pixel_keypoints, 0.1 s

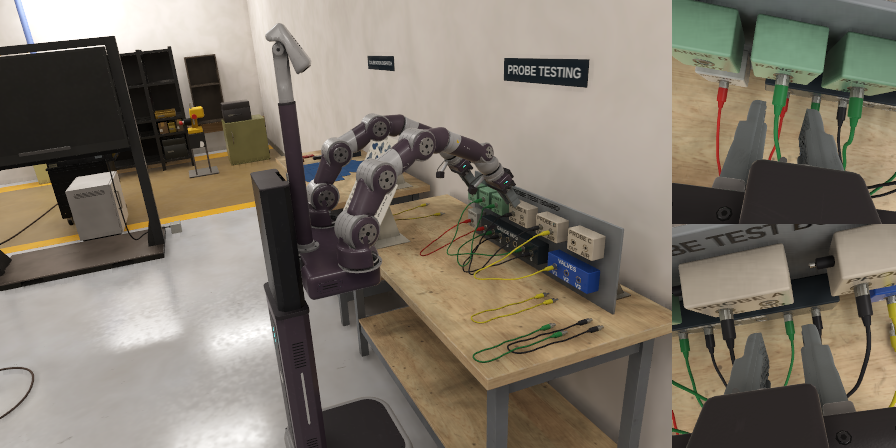R 602 -79 1695, 60 67 43, 29 32 -90, 28. L 528 -158 1926, 61 68 42, 28 31 -91, 28. Base. Camera 867, -10 -93 -35

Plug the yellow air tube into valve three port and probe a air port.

R656427502669461501677467501 L618405501 B501487500
